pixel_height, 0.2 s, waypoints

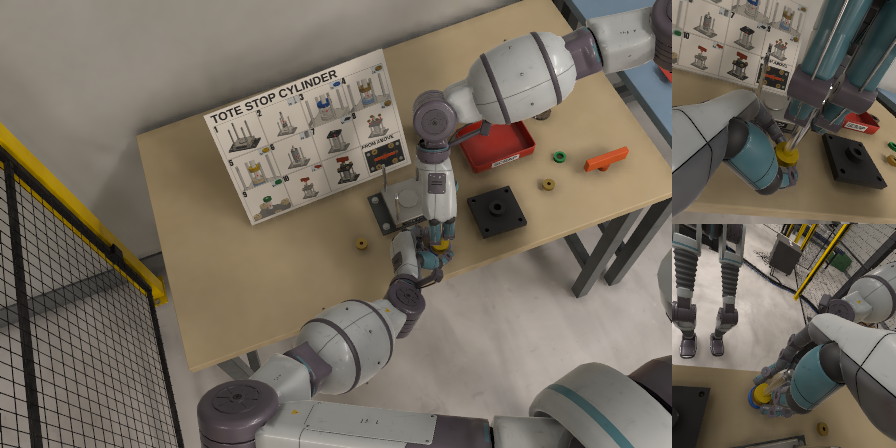R 75 1212 603, 2 100 1, -11 1 -99, 26, tips 22 35 153, 33 81 155, 9 81 154. L 68 1316 601, 64 65 41, 55 0 -84, 22, tips 22 -28 153, 23 -85 155, 9 -56 79. Base. Camera 1350, -11 89 45, 99 12 0

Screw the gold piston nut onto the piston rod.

R441221139499583502501i500499500m500501500 L437243035501500500485t504476494i503521494m500500501 B500500500
